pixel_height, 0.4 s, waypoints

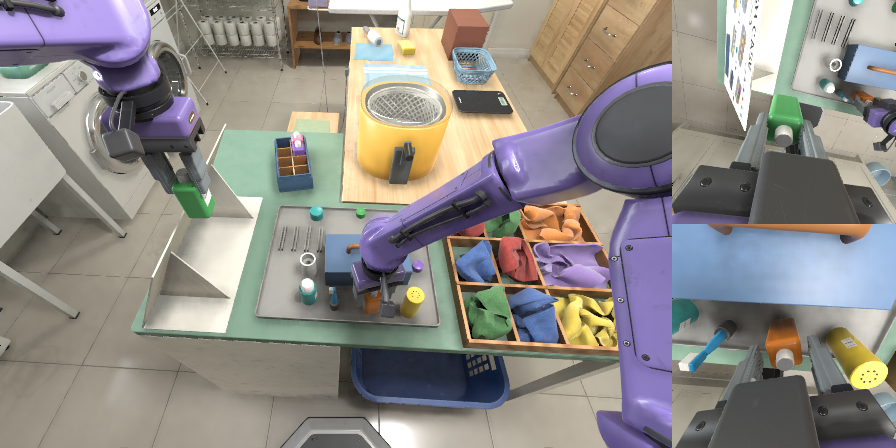R 81 625 288, 0 100 0, 97 0 25, 56. L -223 317 327, 0 100 0, 100 0 0, 38. Base. Head 0 52. Camera 699, 0 79 62, 100 0 0

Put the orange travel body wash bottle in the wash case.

R372294073501501500460 L185181382501499500490 E500500
